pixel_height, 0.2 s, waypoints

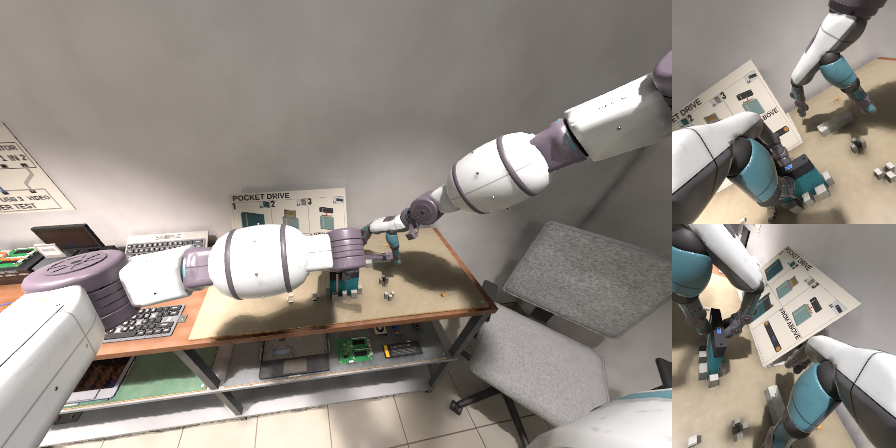R 155 561 575, 0 100 0, -78 0 62, 119, tips 21 -14 152, 30 130 154, 6 130 154. L 26 547 471, 1 100 5, 14 5 -99, 15, tips 21 -39 153, 30 -74 155, 6 -74 154. Camera 675, 0 61 79, 100 0 0

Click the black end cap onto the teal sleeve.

R379250114t500500500i500500500m500500500 L343270128500500500514t500508500i500490499m500491499
